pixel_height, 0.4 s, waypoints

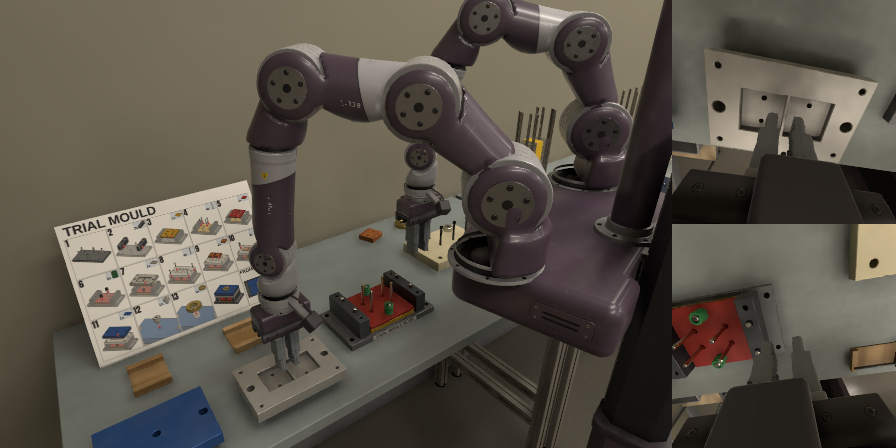R 164 509 900, -1 100 0, 83 1 55, 20. L -118 577 622, 0 100 0, 84 0 54, 16. Base. Camera 644, -2 44 90, 100 5 0

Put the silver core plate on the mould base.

R426221127500500499500 L286365049500500500500 B500500500
